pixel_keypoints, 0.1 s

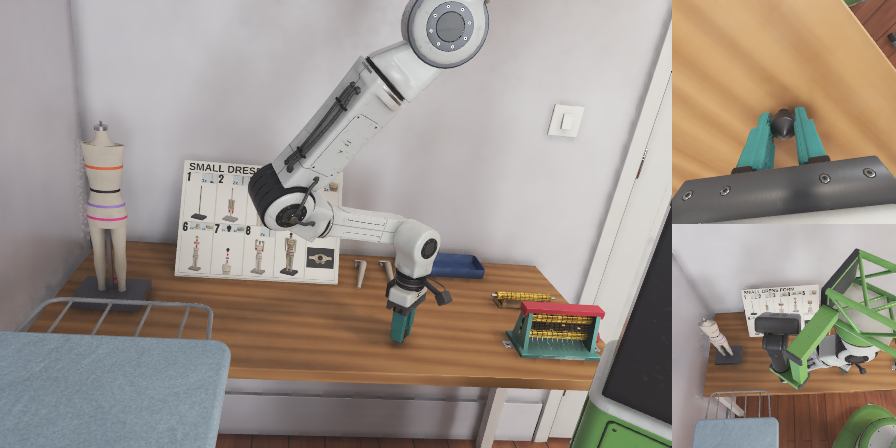R 145 242 1181, -11 92 39, -56 27 -78, 26. Base. Camera 683, 10 -92 -38

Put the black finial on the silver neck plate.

R572587498566653490562659507
